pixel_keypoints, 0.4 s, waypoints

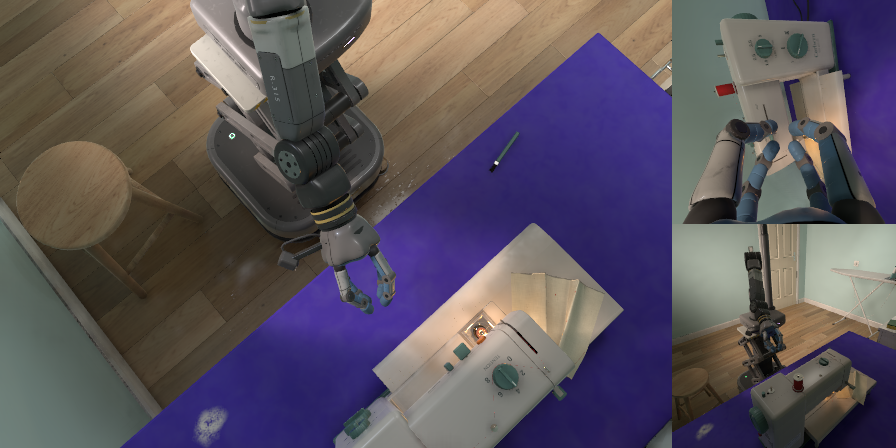R 55 107 780, 41 87 27, 57 -47 67, 21, tips 0 -19 123, 16 0 123, 0 16 123, -16 0 123. Camera 1787, -1 -24 -97

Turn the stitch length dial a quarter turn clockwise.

R469590553510699520519684508t500502500i501500501m500501501r499500501
